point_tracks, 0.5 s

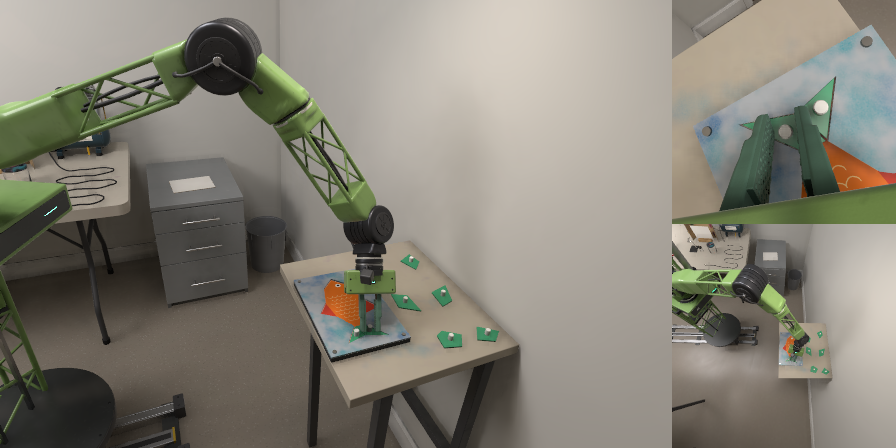R 78 244 954, 1 100 -9, -99 0 -11, 21. Base. Camera 695, 6 -87 -49
0: (368.5, 277.7, 0.965)
1: (378.4, 331.1, 0.956)
2: (360.4, 331.7, 0.952)
base: (0.000, 0.000, 0.000)

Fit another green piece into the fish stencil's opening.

0: (369.5, 272.1, 0.958)
1: (380.4, 325.8, 0.949)
2: (361.7, 326.5, 0.944)
